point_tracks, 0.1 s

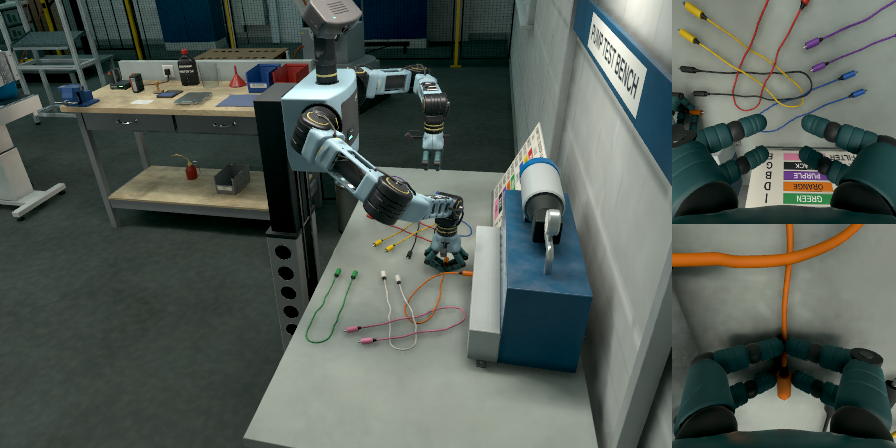R 329 140 1569, 7 87 49, -96 -8 26, 0, tips 19 -8 109, 19 9 109, -19 15 108, -19 -15 108. L 318 -178 1714, 6 87 50, 25 -49 83, 29, tips 19 23 109, 19 -23 110, -19 -23 110, -19 23 110. Base. Camera 917, -6 -86 -50
0: (445.6, 235.2, 1.510)
1: (447.5, 269.7, 1.566)
2: (440.7, 269.1, 1.571)
3: (0.019, -0.008, 0.109)
4: (0.019, 0.009, 0.109)
5: (-0.019, 0.015, 0.108)
6: (-0.019, -0.015, 0.108)
10: (432.6, 134.2, 1.655)
11: (432.2, 165.9, 1.735)
12: (430.8, 172.0, 1.694)
13: (0.019, 0.023, 0.109)
14: (0.019, -0.023, 0.110)
15: (-0.019, -0.023, 0.110)
16: (-0.019, 0.023, 0.110)
base: (0.000, 0.000, 0.000)

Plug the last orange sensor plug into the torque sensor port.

0: (445.5, 235.5, 1.511)
1: (447.3, 270.1, 1.567)
2: (440.6, 269.4, 1.572)
3: (0.019, -0.003, 0.109)
4: (0.019, 0.004, 0.109)
5: (-0.019, 0.015, 0.109)
6: (-0.019, -0.015, 0.109)
10: (432.6, 134.2, 1.654)
11: (432.2, 165.8, 1.735)
12: (430.8, 172.0, 1.693)
